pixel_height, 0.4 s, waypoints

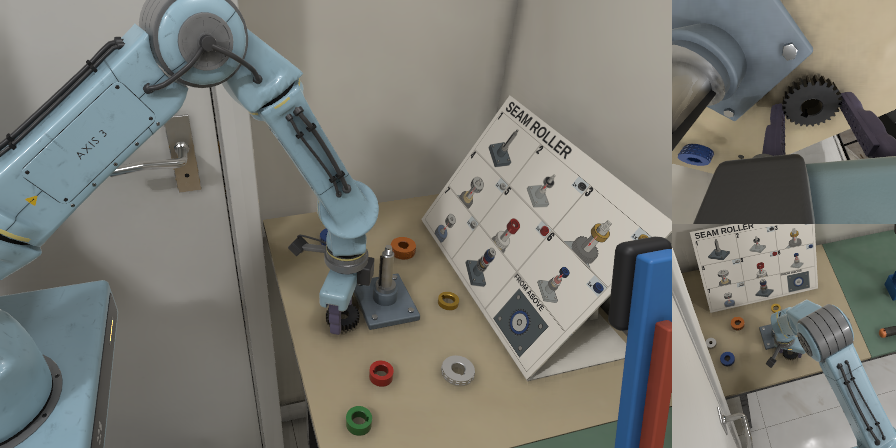R 17 645 651, 0 100 1, -29 1 -96, 55. Base. Camera 668, 0 60 80, 100 0 0

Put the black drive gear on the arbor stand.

R345297029500501500490 B500500500
